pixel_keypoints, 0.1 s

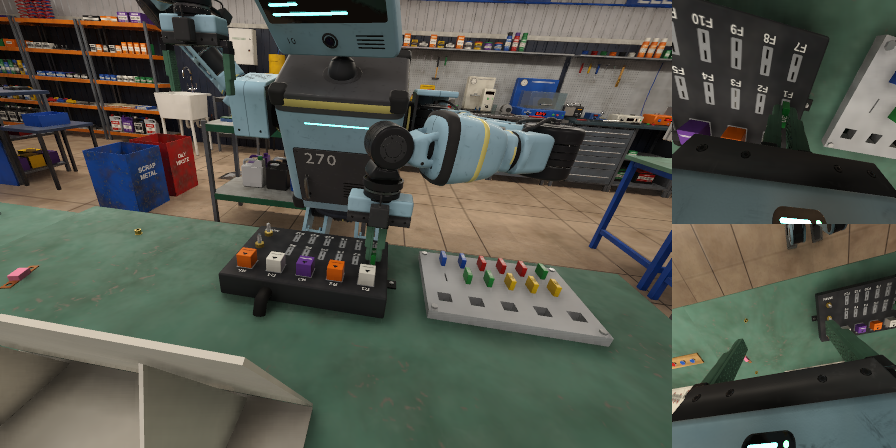R -273 -280 614, -6 90 44, 98 12 -12, 110. L 73 57 582, -6 90 44, 98 12 -13, 8. Base. Camera 371, 6 -90 -44

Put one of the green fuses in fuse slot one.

R358190499 L543465508541551509530548507 B500500500
